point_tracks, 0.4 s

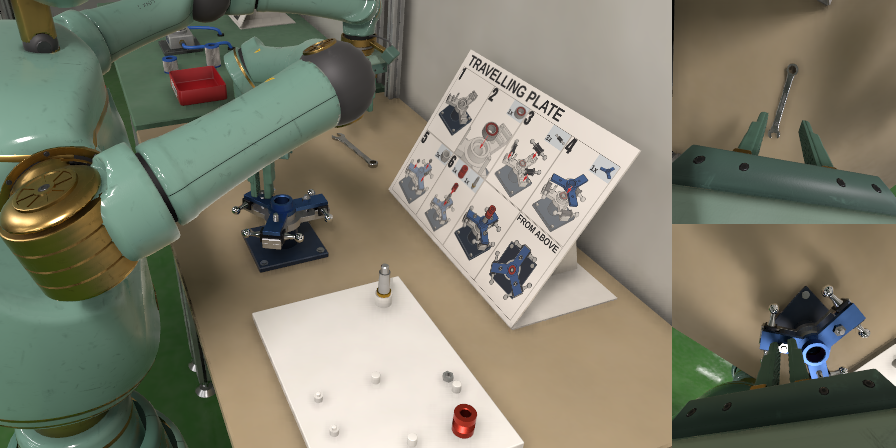R -123 -58 1083, 0 84 55, 97 13 -19, 12. L 44 -241 1339, 0 83 55, -86 28 -43, 44. Base. Camera 640, 0 -83 -56
0: (256.5, 122.0, 1.017)
1: (252.1, 187.0, 1.086)
2: (270.5, 189.2, 1.079)
10: (357.6, 49.7, 1.273)
11: (343.3, 109.9, 1.325)
12: (369.4, 103.4, 1.353)
base: (0.000, 0.000, 0.000)

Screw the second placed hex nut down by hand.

0: (256.6, 121.6, 1.017)
1: (256.7, 184.4, 1.092)
2: (266.3, 191.1, 1.074)
10: (357.6, 49.8, 1.273)
11: (343.3, 109.9, 1.326)
12: (369.4, 103.5, 1.353)
